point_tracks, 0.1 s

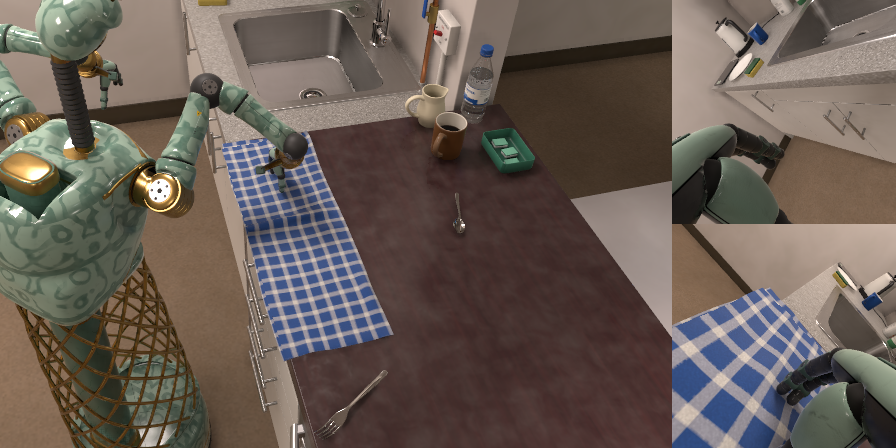R -138 -108 1707, -6 69 72, -30 -70 65, 54, tips 12 6 104, 18 73 106, 4 73 105. L -548 -318 1751, -5 69 72, -15 71 -69, 81, tips 13 10 103, 18 -89 104, 3 -89 105. Camera 1173, 5 -69 -72
0: (277.0, 138.4, 1.621)
1: (280.8, 188.1, 1.683)
2: (273.2, 167.6, 1.731)
3: (0.012, 0.006, 0.104)
4: (0.018, 0.073, 0.106)
5: (0.004, 0.073, 0.105)
10: (101.4, 49.9, 1.665)
11: (102.7, 104.8, 1.717)
12: (117.7, 80.8, 1.786)
13: (0.013, 0.010, 0.103)
14: (0.018, -0.089, 0.104)
15: (0.003, -0.089, 0.105)

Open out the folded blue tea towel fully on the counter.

0: (277.1, 136.1, 1.618)
1: (280.9, 186.3, 1.679)
2: (273.1, 165.6, 1.728)
3: (0.013, 0.006, 0.105)
4: (0.018, 0.073, 0.105)
5: (0.004, 0.075, 0.106)
10: (101.6, 49.9, 1.665)
11: (102.8, 104.7, 1.717)
12: (117.9, 80.8, 1.787)
